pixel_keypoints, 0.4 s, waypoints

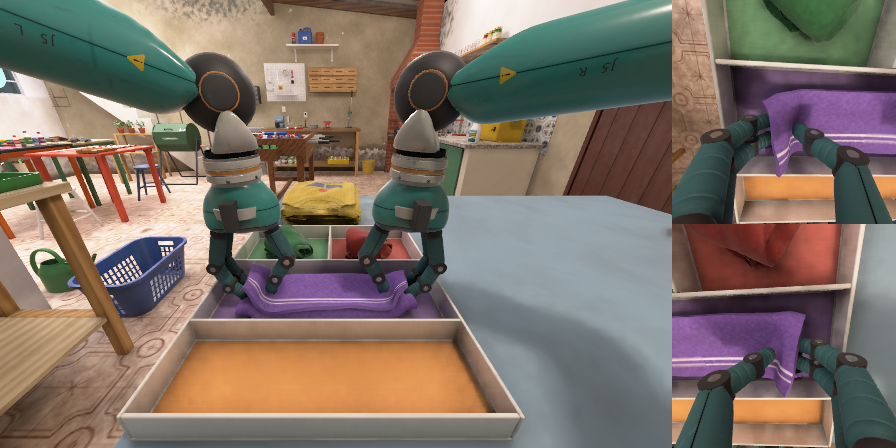R 85 83 338, -4 91 41, 100 4 2, 18, tips 0 -18 145, 12 17 146, -12 17 146. L -109 84 338, 4 91 41, 100 -3 -2, 18, tips 0 18 145, 12 -17 146, -12 -17 146. Base. Head 0 24. Camera 252, 0 -91 -41

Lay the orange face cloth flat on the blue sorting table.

R574453488544577488581577486t500491500i500509501m500510501 L406453484438577487401577486t500510500i500491500m500491500
